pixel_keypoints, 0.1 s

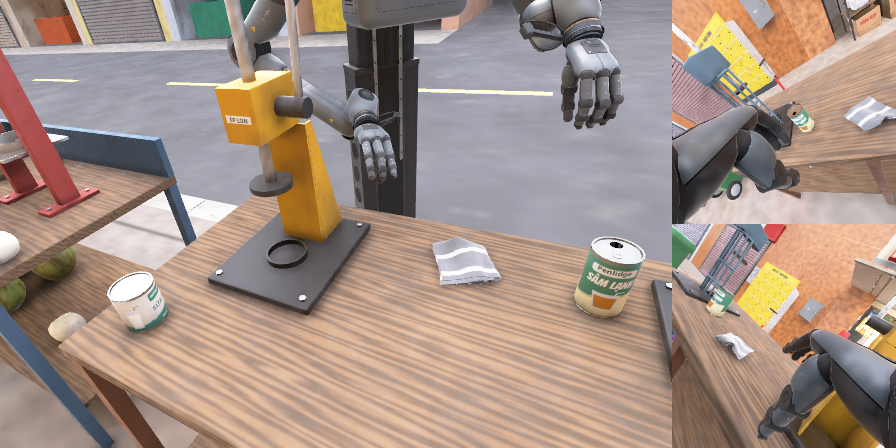R 109 -111 866, 13 99 2, 2 2 -100, 96, tips 16 -13 122, 29 106 123, 6 107 125, -18 107 121. L 452 -201 709, 8 90 44, 4 -44 90, 40, tips 17 -18 124, 26 -75 125, 6 -75 125, -15 -75 121. Camera 502, -10 -83 -55

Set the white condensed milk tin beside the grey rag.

R524346528529424534530420539t500500500i500500500m500500500r500500500 L751235500731335496745343504t500500500i500500500m500499500r499499500
